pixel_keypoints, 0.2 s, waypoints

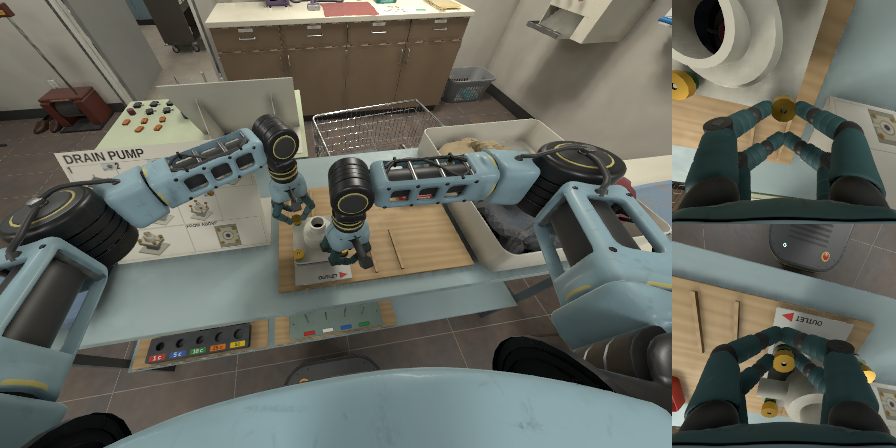R 23 71 521, 0 58 82, -93 31 -21, 0, tips 19 -8 126, 19 2 124, -19 18 130, -19 -18 130. L -110 -28 592, 0 58 81, -93 30 -21, 19, tips 19 17 130, 19 -18 131, -19 -5 126, -19 5 126. Base. Head -9 54. Camera 583, 0 -58 -82

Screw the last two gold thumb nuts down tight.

R508500499511544495502544502t500511494i500483488m500466479r500535480 L452431504456482509465481496t500475488i500537478m500522486r500478485 B500500500
